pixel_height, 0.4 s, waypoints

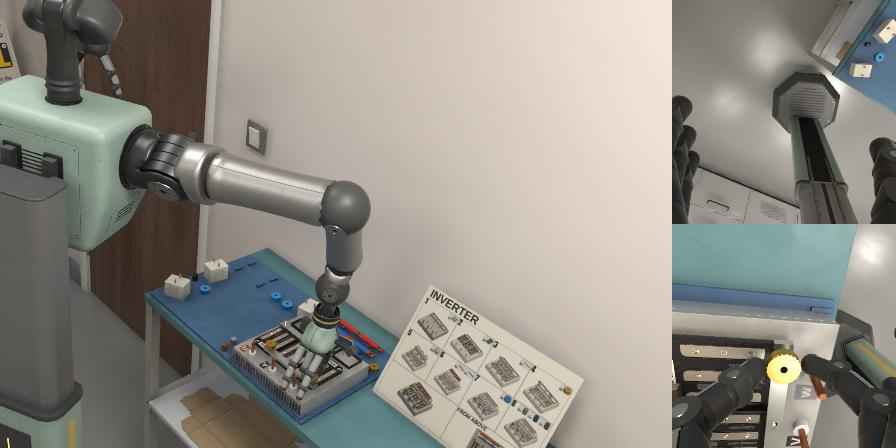R 106 1149 1325, -6 99 -9, -55 -11 -83, 25, tips 0 -22 144, 23 85 142, 0 21 146, -23 83 143. L -523 692 1795, 0 100 0, 94 0 -33, 126, tips 0 76 145, 23 -74 147, 0 -74 147, -23 -74 147. Base. Camera 1239, 7 49 87, 99 -14 0

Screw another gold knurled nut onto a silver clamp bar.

R312374090500402501502t500500501i500516489m500501500r500517488 L091084547
